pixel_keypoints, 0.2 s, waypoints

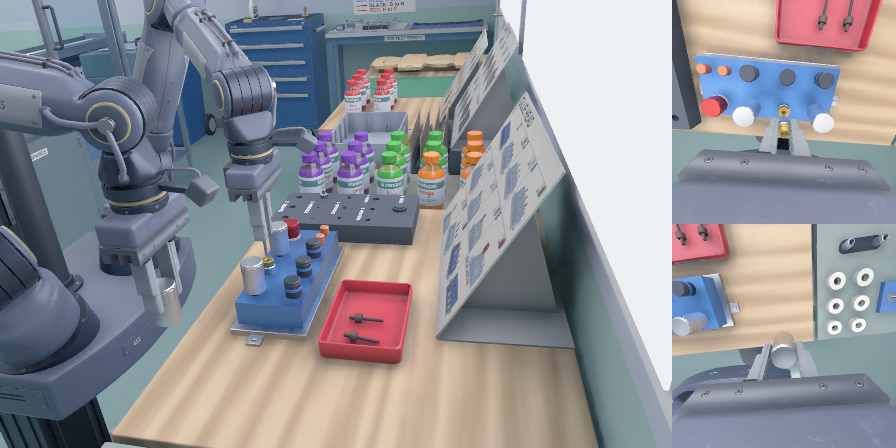R -211 86 666, 7 90 44, -25 44 -86, 33. L -117 10 878, 7 90 44, -22 44 -87, 15. Base. Camera 475, -7 -90 -44

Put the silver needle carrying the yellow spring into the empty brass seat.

R305469500331596479323609522 L417409503424519505430507500 B500500500
